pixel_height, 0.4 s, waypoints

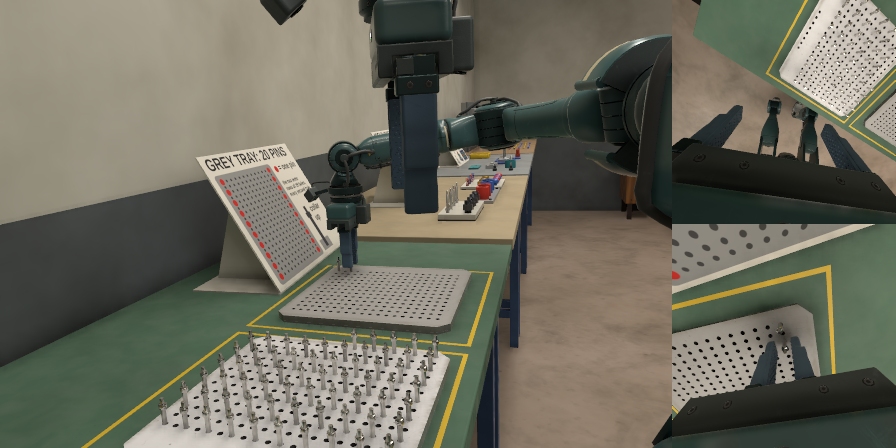R 10 281 1041, 0 100 0, 35 0 94, 20. L 53 50 393, 0 100 0, 3 0 100, 110. Base. Camera 319, -1 19 98, 100 7 0

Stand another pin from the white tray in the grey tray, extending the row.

R349253048500500500499 L410182268
